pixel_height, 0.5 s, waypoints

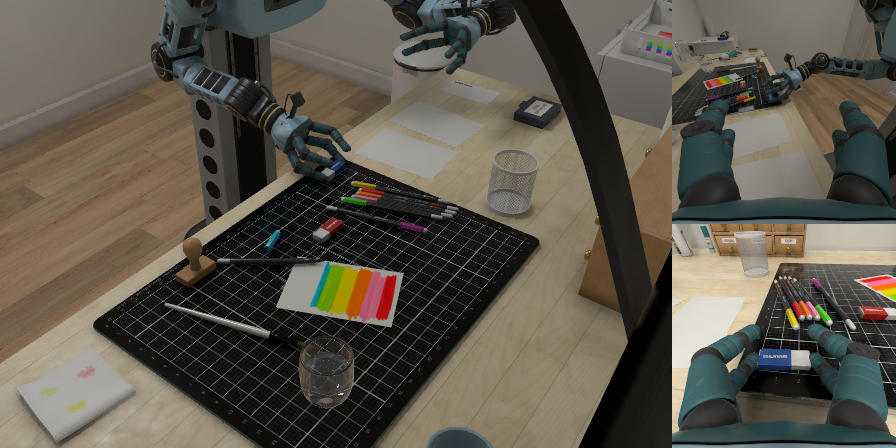R 0 711 1130, 80 34 -49, -52 0 -86, 49, tips 19 -32 131, 19 33 131, -19 36 131, -19 -36 131. L 202 587 1365, -77 20 -61, -61 4 79, 112, tips 19 66 131, 19 -66 131, -19 -66 131, -19 66 131. Camera 746, 1 61 79, 100 -1 0

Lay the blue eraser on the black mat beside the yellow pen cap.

R331160034500500500527t500486500i500513500m500486498r500513498 L427052159500500500500
